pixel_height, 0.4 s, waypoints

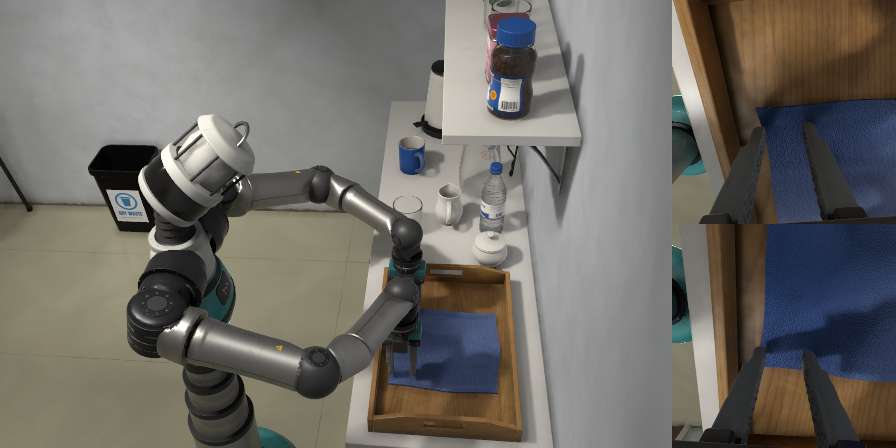R 59 1243 1016, 0 100 0, 99 0 -16, 36. L 85 1245 1202, 0 100 0, 99 0 -16, 36. Camera 1285, -4 63 77, 100 7 0

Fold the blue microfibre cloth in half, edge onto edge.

R401373023500501500500 L406311023500501500500
